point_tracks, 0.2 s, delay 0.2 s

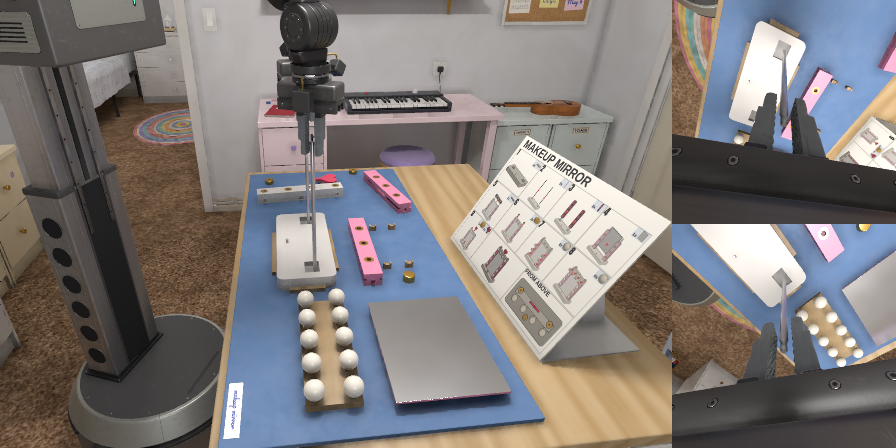R -44 -141 843, 0 88 48, 94 17 -30, 17. L -69 -244 1024, 0 88 48, 95 -14 27, 17. Base. Camera 1386, 0 -88 -48
0: (309.6, 80.8, 0.785)
1: (302.1, 145.9, 0.848)
2: (320.2, 148.3, 0.837)
10: (302.9, 59.1, 0.967)
11: (312.3, 114.3, 1.029)
12: (296.6, 115.6, 1.019)
base: (0.000, 0.000, 0.000)

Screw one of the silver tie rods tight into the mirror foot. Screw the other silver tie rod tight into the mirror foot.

0: (309.6, 80.2, 0.784)
1: (305.8, 147.3, 0.838)
2: (315.9, 146.0, 0.845)
10: (302.2, 58.9, 0.966)
11: (306.7, 113.7, 1.031)
12: (301.9, 115.8, 1.016)
